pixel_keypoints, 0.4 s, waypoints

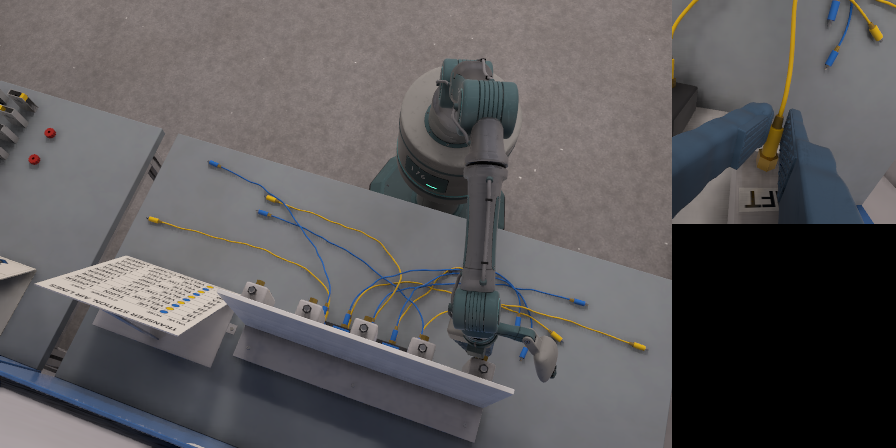R 311 265 1237, 26 46 85, 90 19 -38, 11. Base. Camera 1437, -5 -37 -93

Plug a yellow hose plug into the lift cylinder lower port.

R642661501635682503657690499 B500500500
